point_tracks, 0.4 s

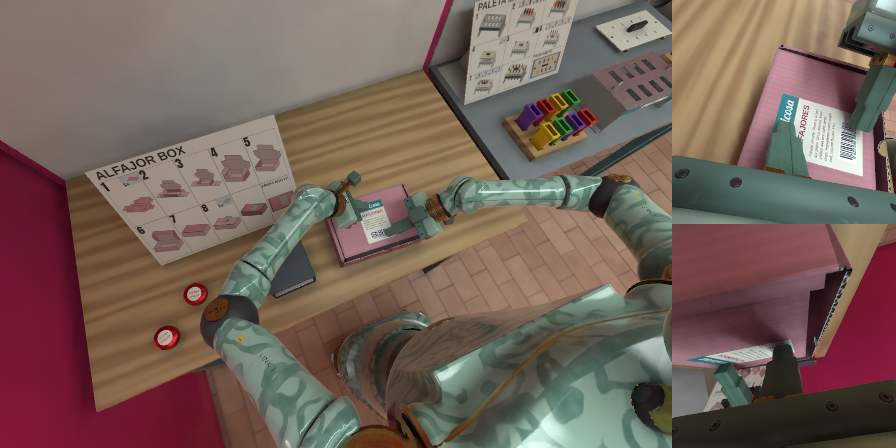R 145 21 800, -76 43 49, 32 90 -29, 0. L 75 -48 821, 62 -1 78, 38 88 -29, 0. Base. Camera 1636, 3 -36 -93
0: (430.8, 210.4, 0.741)
1: (388.1, 227.3, 0.803)
2: (390.9, 234.2, 0.797)
10: (335.2, 203.5, 0.727)
11: (364.0, 208.5, 0.818)
12: (361.0, 202.2, 0.824)
base: (0.000, 0.000, 0.000)

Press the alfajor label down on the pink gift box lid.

0: (433.6, 207.6, 0.727)
1: (389.2, 222.9, 0.791)
2: (394.1, 234.7, 0.781)
10: (335.4, 204.3, 0.732)
11: (363.8, 209.8, 0.824)
12: (360.8, 203.5, 0.830)
